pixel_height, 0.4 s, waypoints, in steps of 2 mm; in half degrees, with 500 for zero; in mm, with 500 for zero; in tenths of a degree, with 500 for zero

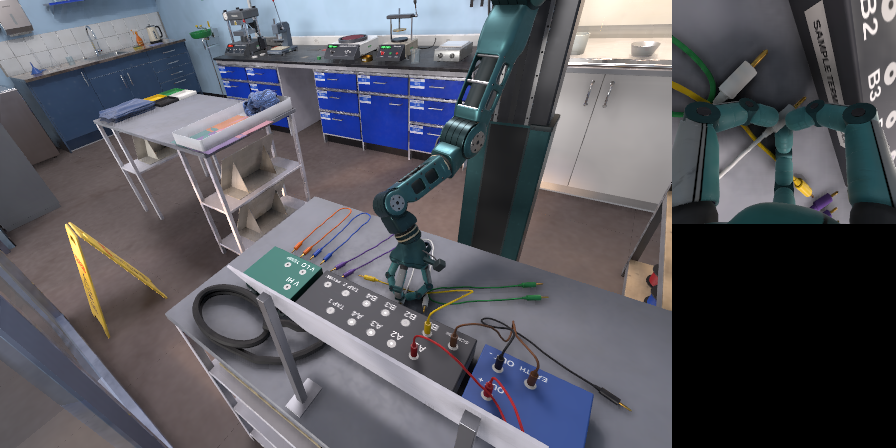R 82 678 558, -25 86 -45, -97 -26 3, 10, tips 0 -15 136, 9 5 134, -12 7 137. Base. Camera 1503, -7 60 79, 99 12 0

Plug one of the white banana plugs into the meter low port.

R401295419500500500490t500504498i498499500m504498497 B500500500
